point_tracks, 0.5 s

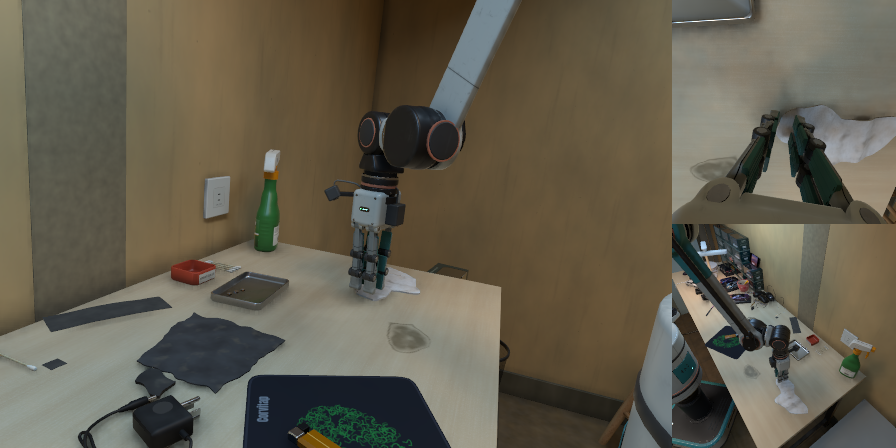R 57 96 811, -10 97 21, 54 -13 83, 22. Camera 296, 10 -97 -21
0: (374.9, 210.9, 0.786)
1: (361.1, 279.4, 0.794)
2: (372.5, 274.0, 0.829)

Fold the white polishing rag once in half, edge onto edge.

0: (373.5, 220.2, 0.788)
1: (362.9, 286.9, 0.805)
2: (368.4, 284.1, 0.822)
